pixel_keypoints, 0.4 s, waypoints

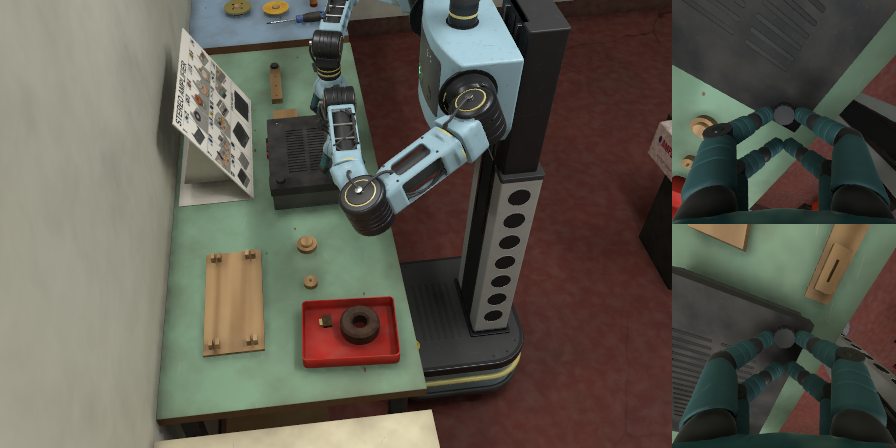R -11 -286 1796, 4 69 73, 89 -36 28, 19, tips 19 -17 131, 19 18 131, -19 9 128, -19 -8 128. L 17 -116 1635, 4 69 73, 78 -48 40, 19, tips 19 17 130, 19 -18 131, -19 -8 127, -19 7 127. Base. Camera 2030, -4 -68 -73

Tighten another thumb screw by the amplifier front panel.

R485283501484337507491342495t500506498i500492497m500501501r500499501 L496372499503431492494428506t500492497i500512496m500501500r500499500 B500500500
